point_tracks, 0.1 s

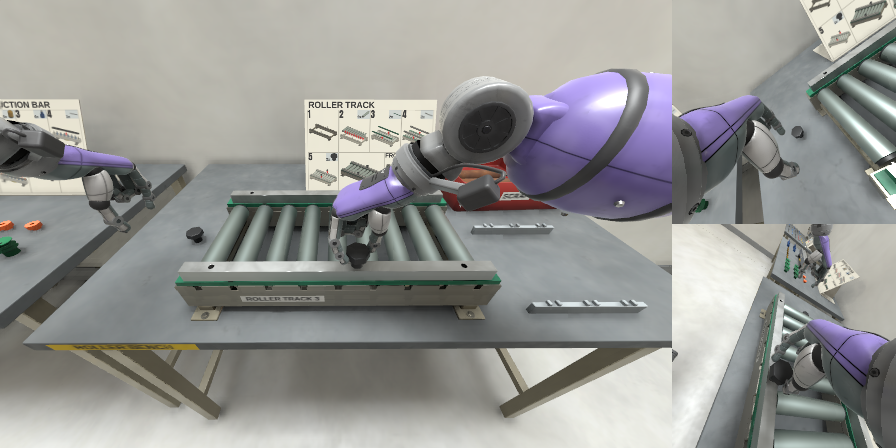R 33 42 349, 0 78 63, -96 -17 20, 11, tips -3 28 125, 33 63 125, 6 44 68, -10 41 61. L -358 -19 402, 0 78 63, 1 63 -78, 33, tips 15 -13 124, 15 -80 126, 6 -43 74, -10 -40 66. Base. Head 0 39. Camera 1204, 0 -78 -63
0: (361.8, 181.1, 0.274)
1: (365.8, 251.9, 0.346)
2: (346.3, 248.2, 0.352)
3: (-0.003, 0.028, 0.125)
4: (0.033, 0.063, 0.125)
5: (0.006, 0.044, 0.068)
6: (-0.010, 0.041, 0.061)
10: (89.3, 145.5, 0.326)
11: (124.8, 221.5, 0.381)
12: (145.3, 203.8, 0.422)
13: (0.015, -0.013, 0.124)
14: (0.015, -0.080, 0.126)
15: (0.006, -0.043, 0.074)
16: (-0.010, -0.040, 0.066)
base: (0.000, 0.000, 0.000)
head: (0.001, 0.678)

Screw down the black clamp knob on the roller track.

0: (361.7, 181.1, 0.273)
1: (362.2, 251.2, 0.347)
2: (349.6, 248.8, 0.351)
3: (0.008, 0.036, 0.124)
4: (0.026, 0.053, 0.122)
5: (0.006, 0.044, 0.069)
6: (-0.010, 0.041, 0.062)
10: (89.4, 145.7, 0.327)
11: (124.8, 221.5, 0.381)
12: (145.4, 203.9, 0.423)
13: (0.016, -0.013, 0.124)
15: (0.006, -0.044, 0.073)
16: (-0.010, -0.040, 0.065)
